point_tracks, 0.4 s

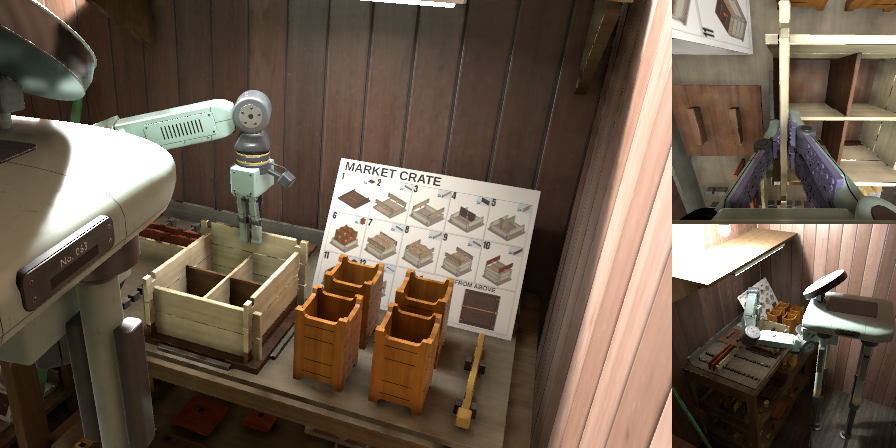R -165 18 1153, -5 91 41, -34 37 -86, 9. Base. Camera 663, 6 -91 -41
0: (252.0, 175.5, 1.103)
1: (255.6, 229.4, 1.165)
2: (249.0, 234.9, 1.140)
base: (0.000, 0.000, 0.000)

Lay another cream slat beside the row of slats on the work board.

0: (252.0, 174.0, 1.102)
1: (254.7, 228.8, 1.160)
2: (250.0, 232.7, 1.143)
